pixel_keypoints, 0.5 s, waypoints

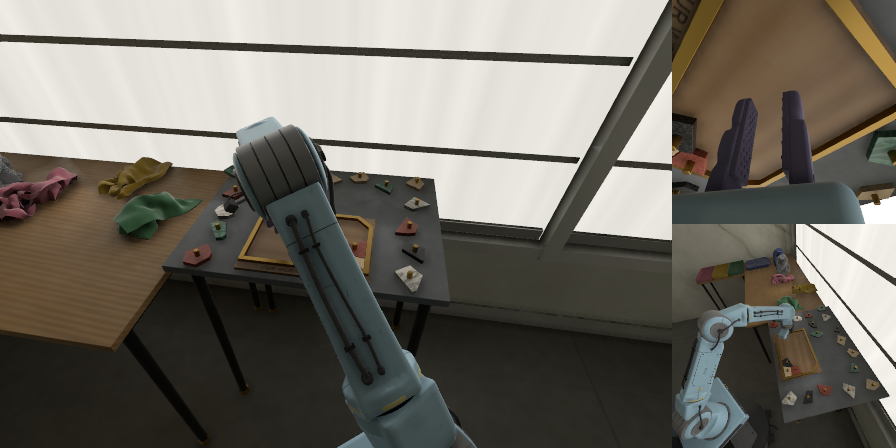R -163 -1 828, -4 79 61, -71 -45 54, 21. Base. Head -27 40. Camera 1446, 0 -77 -64

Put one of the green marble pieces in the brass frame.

R390424552392489546395475555
